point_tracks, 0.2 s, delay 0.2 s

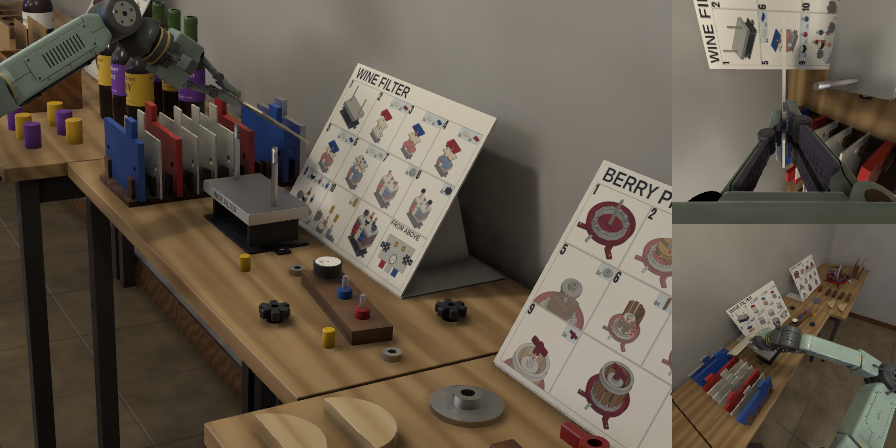R -187 -228 1882, 71 43 56, -53 85 2, 3. Base. Camera 655, 3 -94 -34
0: (174.0, 57.7, 1.815)
1: (231.8, 87.3, 1.882)
2: (224.9, 98.4, 1.882)
base: (0.000, 0.000, 0.000)

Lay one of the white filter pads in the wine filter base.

0: (147.0, 109.5, 1.733)
1: (216.5, 108.5, 1.790)
2: (214.9, 120.3, 1.795)
